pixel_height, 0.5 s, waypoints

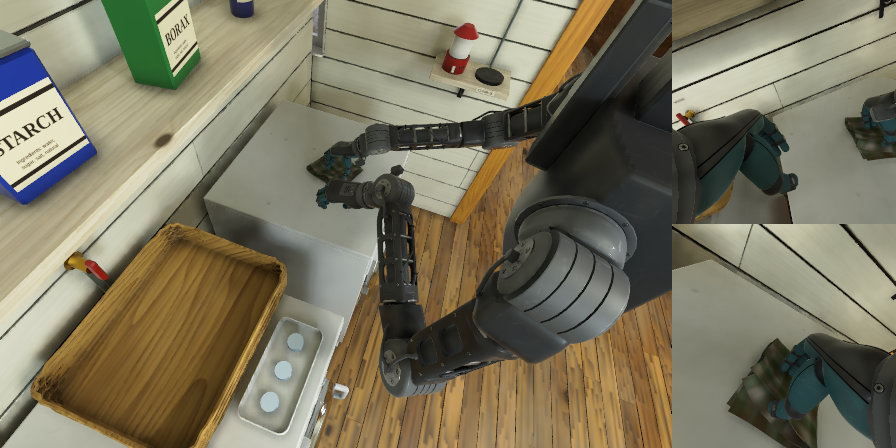R 82 828 835, -3 100 3, -81 -5 58, 50, tips 16 17 124, 21 81 125, 4 84 125, -13 83 122. L 70 711 596, -7 95 30, 94 17 -29, 36, tips 15 -21 124, 21 -72 125, 4 -72 125, -12 -73 122. Base. Camera 860, 8 80 59, 100 -9 0

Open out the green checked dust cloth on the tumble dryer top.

R335168035499507499516t500488500i500506500m500504500r500505500 L336201149500500500501t500500500i500500500m500500500r500499500 B500500500
